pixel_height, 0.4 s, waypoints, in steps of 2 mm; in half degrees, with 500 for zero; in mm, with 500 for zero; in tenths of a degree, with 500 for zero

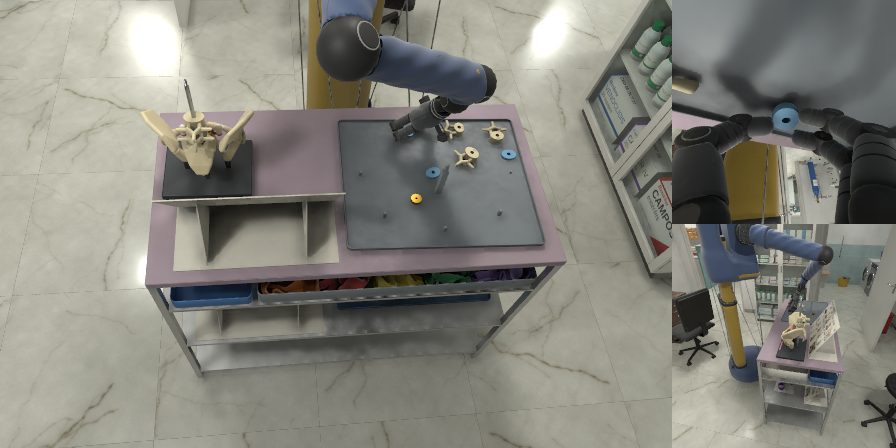R 290 1264 1078, -30 89 35, -86 -9 -50, 25, tips 0 -24 158, 15 26 160, -15 21 159. Base. Camera 2159, 5 86 51, 100 -6 0

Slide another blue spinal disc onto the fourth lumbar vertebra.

R406122459500500500496t500502499i500496499m500501500 B500500500
